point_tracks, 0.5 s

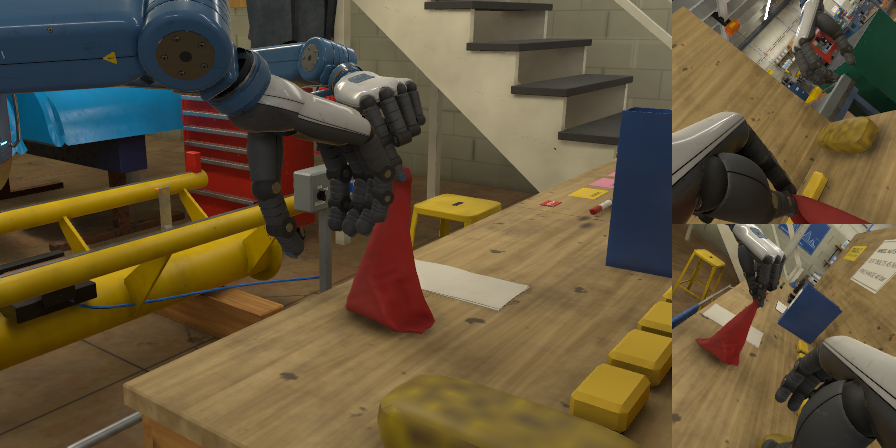R -21 5 792, 14 91 39, 72 -36 59, 50, tips 21 31 176, 30 102 178, 6 102 177, -18 103 172, -39 106 155. L 96 -84 1100, 41 91 -10, -24 21 95, 0, tips 17 -57 178, 24 -75 179, 9 -64 89, -15 -61 79, -31 -60 72. Camera 1345, -1 -96 -28
0: (299.5, 125.0, 0.746)
1: (292.9, 238.6, 0.771)
2: (338.8, 216.0, 0.813)
3: (0.021, 0.031, 0.176)
4: (0.030, 0.102, 0.178)
5: (0.006, 0.102, 0.177)
6: (-0.018, 0.103, 0.172)
7: (-0.039, 0.106, 0.155)
10: (364.5, 102.1, 1.112)
11: (393.6, 171.8, 1.109)
12: (397.7, 168.2, 1.090)
13: (0.017, -0.057, 0.178)
14: (0.024, -0.075, 0.179)
15: (0.009, -0.064, 0.089)
16: (-0.015, -0.061, 0.079)
17: (-0.031, -0.060, 0.072)

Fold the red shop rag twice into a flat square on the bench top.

0: (299.2, 125.2, 0.746)
1: (292.7, 238.8, 0.772)
2: (338.5, 216.2, 0.813)
5: (0.006, 0.103, 0.178)
7: (-0.039, 0.105, 0.155)
10: (347.1, 131.2, 1.090)
11: (376.7, 202.3, 1.087)
12: (380.6, 199.3, 1.068)
13: (0.023, -0.083, 0.169)
14: (0.027, -0.054, 0.171)
15: (0.009, -0.064, 0.090)
17: (-0.031, -0.059, 0.073)
